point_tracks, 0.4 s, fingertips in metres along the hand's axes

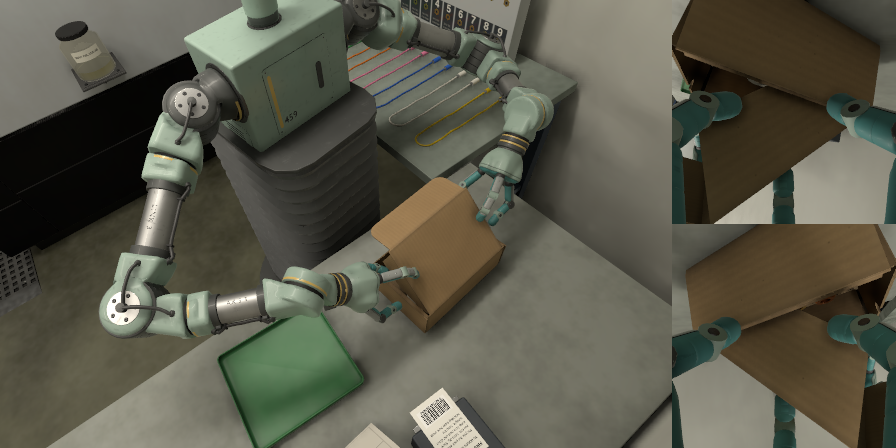R 126 124 830, 77 4 64, 4 -100 1, 73, tips 0 -44 147, 39 21 147, -40 24 146. L 321 -23 908, -39 90 17, 88 31 36, 72, tips 0 43 146, 38 -21 147, -39 -23 146. Base. Camera 869, -12 -58 -80
0: (353.0, 287.0, 0.753)
1: (395.2, 306.0, 0.829)
2: (397.1, 260.5, 0.830)
3 thumb: (0.000, -0.044, 0.147)
4 index: (0.039, 0.021, 0.147)
5 middle: (-0.040, 0.024, 0.146)
10: (502.4, 163.1, 0.888)
11: (492.8, 219.2, 0.925)
12: (462.0, 205.9, 0.892)
13 thumb: (0.000, 0.043, 0.146)
14 index: (0.038, -0.021, 0.147)
15 middle: (-0.039, -0.023, 0.146)
base: (0.000, 0.000, 0.000)

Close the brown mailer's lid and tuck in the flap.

0: (352.0, 288.0, 0.761)
1: (394.2, 303.1, 0.837)
2: (395.4, 265.1, 0.838)
3 thumb: (0.000, -0.043, 0.147)
4 index: (0.036, 0.023, 0.146)
5 middle: (-0.033, 0.019, 0.146)
10: (500.7, 165.1, 0.895)
11: (490.9, 220.4, 0.932)
12: (460.9, 207.7, 0.901)
13 thumb: (0.000, 0.044, 0.146)
14 index: (0.038, -0.023, 0.147)
15 middle: (-0.034, -0.020, 0.146)
